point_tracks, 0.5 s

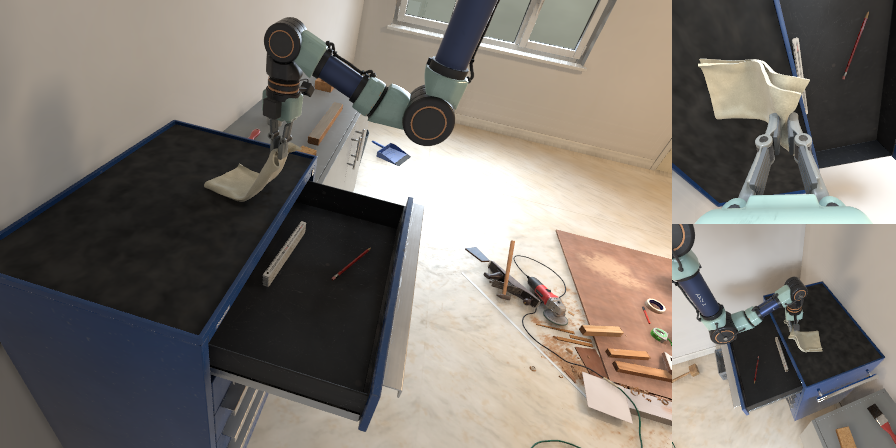R -127 -165 894, -15 78 60, 87 39 -29, 8. Camera 1532, 15 -78 -61
0: (281.8, 97.2, 0.821)
1: (272.9, 147.3, 0.898)
2: (283.1, 151.5, 0.890)

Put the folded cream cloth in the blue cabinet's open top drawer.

0: (315.6, 111.7, 0.786)
1: (305.4, 162.2, 0.865)
2: (313.2, 167.7, 0.851)
